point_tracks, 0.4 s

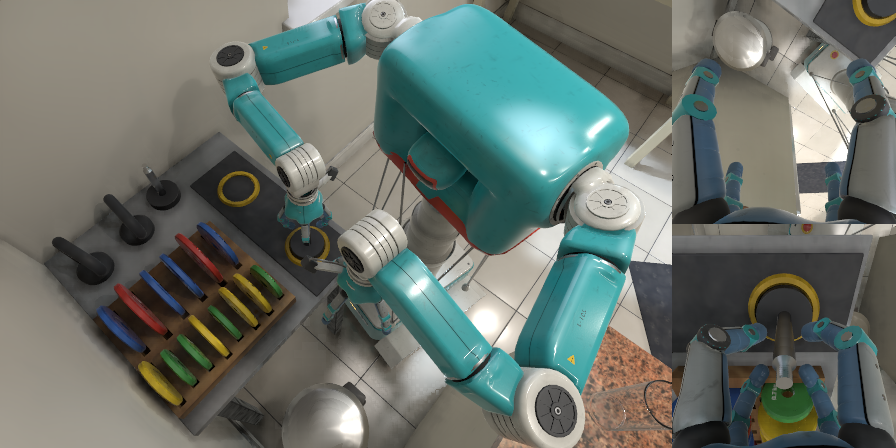R -68 1 914, -2 47 88, 6 88 -47, 46, tips 0 -29 123, 29 0 123, 0 30 123, -30 0 123. L 43 126 722, -2 47 88, -58 -72 37, 126, tips 0 73 123, 73 0 123, 0 -73 123, -73 0 123. Base. Camera 1670, 2 -47 -88
0: (302.1, 194.8, 0.808)
1: (304.3, 210.6, 0.930)
2: (305.1, 236.6, 0.899)
3: (0.000, -0.029, 0.123)
4: (0.029, 0.000, 0.123)
5: (0.000, 0.030, 0.123)
6: (-0.030, 0.000, 0.123)
10: (365.2, 269.2, 0.616)
11: (335.5, 262.8, 0.749)
12: (385.5, 328.5, 0.694)
13: (0.000, 0.073, 0.123)
14: (0.073, 0.000, 0.123)
15: (0.000, -0.073, 0.123)
16: (-0.073, 0.000, 0.123)
base: (0.000, 0.000, 0.000)

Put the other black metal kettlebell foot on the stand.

0: (296.2, 175.4, 0.753)
1: (299.4, 194.8, 0.875)
2: (300.1, 222.0, 0.844)
4: (0.030, 0.000, 0.123)
10: (365.4, 269.0, 0.615)
11: (335.5, 262.7, 0.748)
12: (385.6, 328.5, 0.694)
